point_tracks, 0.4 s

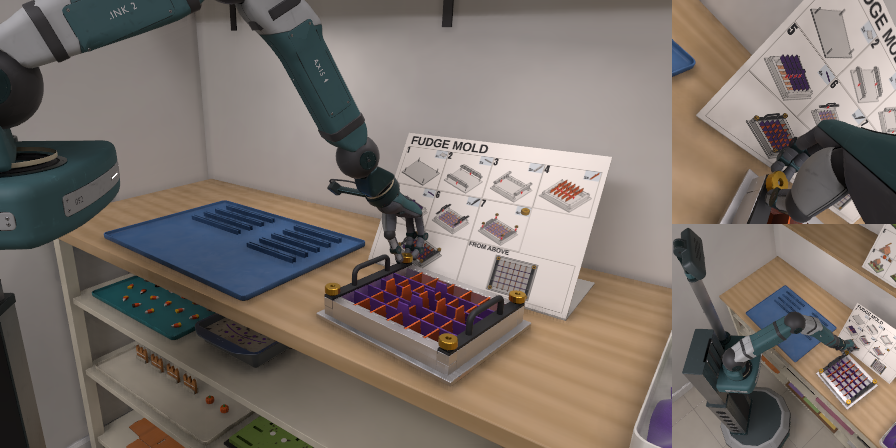R 136 59 1042, 9 97 22, 79 -20 58, 18, tips 13 30 124, 24 62 125, 6 63 125. Base. Camera 1309, 0 -95 -33
0: (400.3, 193.2, 1.016)
1: (397.0, 255.5, 1.031)
2: (410.6, 251.0, 1.053)
3: (0.013, 0.030, 0.124)
4: (0.024, 0.062, 0.125)
5: (0.006, 0.063, 0.125)
base: (0.000, 0.000, 0.000)

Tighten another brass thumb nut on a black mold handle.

0: (409.1, 195.4, 0.998)
1: (400.4, 254.5, 1.036)
2: (410.1, 252.8, 1.045)
3: (0.021, 0.068, 0.106)
4: (0.021, 0.044, 0.118)
5: (0.006, 0.045, 0.116)
